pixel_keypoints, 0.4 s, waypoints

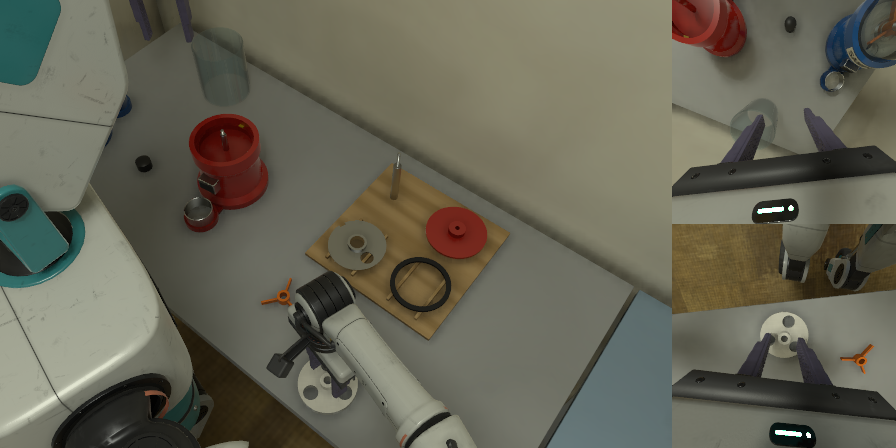R -12 241 982, 0 56 83, -60 -66 45, 48. L -337 -384 1235, 1 56 83, -100 -7 6, 74. Base. Camera 996, 0 -56 -83

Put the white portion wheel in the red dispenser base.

R489689521503756519479708519 L317140500310213500355216500 B500500500
